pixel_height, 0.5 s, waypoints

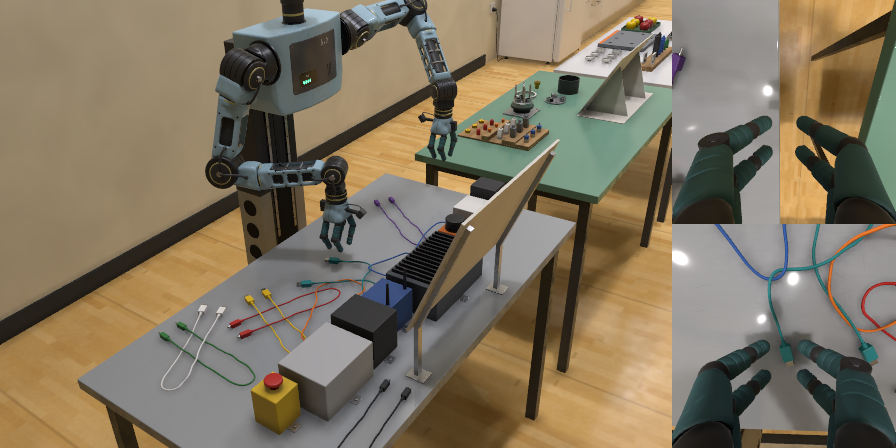R -45 980 1630, 0 100 0, -55 0 -84, 28, tips 19 -22 131, 19 22 131, -19 22 131, -19 -23 131. L 308 930 2096, 0 100 0, 60 0 80, 24, tips 19 20 131, 19 -20 131, -19 -21 131, -19 21 131. Base. Camera 1051, -3 49 87, 100 6 0

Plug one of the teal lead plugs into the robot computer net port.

R341257018500470500501t500499500i500500500m500500500r500500500 L441153121500500500501t500501500i500500500m500499500r500500500
